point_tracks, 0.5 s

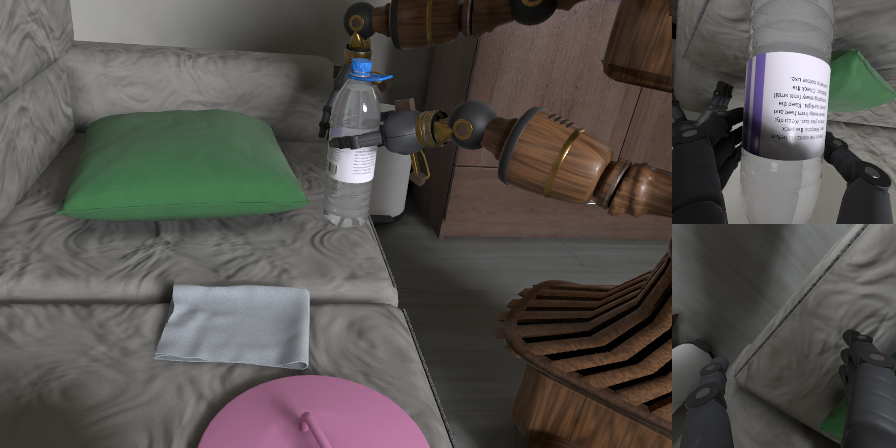R 33 -223 1328, -9 88 46, -61 32 -72, 126, tips 0 -75 145, 23 74 147, 0 74 147, -23 74 147. L 34 -158 1049, -77 -2 64, -61 32 -72, 78, tips 0 48 145, 23 -49 147, 0 -47 147, -23 -46 147. Camera 514, 9 -88 -46
0: (354.7, 73.7, 1.273)
1: (367.7, 120.0, 1.381)
2: (329.7, 132.5, 1.275)
3: (0.000, -0.075, 0.145)
4: (0.023, 0.074, 0.147)
5: (0.000, 0.074, 0.147)
6: (-0.023, 0.074, 0.147)
10: (410.0, 130.3, 0.973)
11: (337.4, 141.7, 1.014)
12: (369.1, 130.3, 1.085)
13: (0.000, 0.048, 0.145)
14: (0.023, -0.049, 0.147)
15: (0.000, -0.047, 0.147)
16: (-0.023, -0.046, 0.147)

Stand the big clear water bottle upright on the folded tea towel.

0: (354.8, 73.6, 1.273)
1: (367.7, 119.9, 1.381)
2: (329.7, 132.4, 1.276)
10: (416.5, 119.5, 0.949)
11: (343.8, 131.4, 0.992)
12: (369.9, 121.8, 1.054)
13: (0.000, 0.018, 0.140)
14: (0.023, -0.033, 0.146)
15: (0.000, -0.030, 0.146)
16: (-0.023, -0.030, 0.146)
